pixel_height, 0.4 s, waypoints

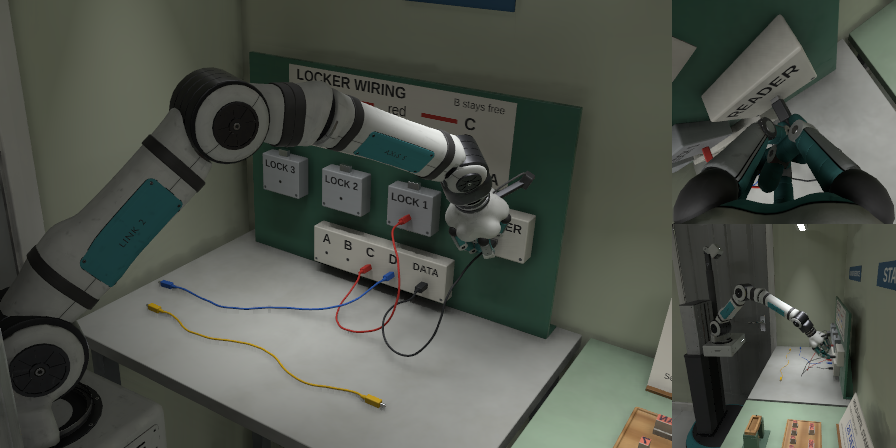R 276 586 1223, 33 78 54, -47 62 -62, 15, tips 0 20 121, -21 6 82, 9 10 149, -9 10 149, 11 14 100. Base. Camera 788, 1 41 91, 100 -1 0

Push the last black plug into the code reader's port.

R488239201500500500488t500508486i501500509m493496497r507495496l506496495 B500500500
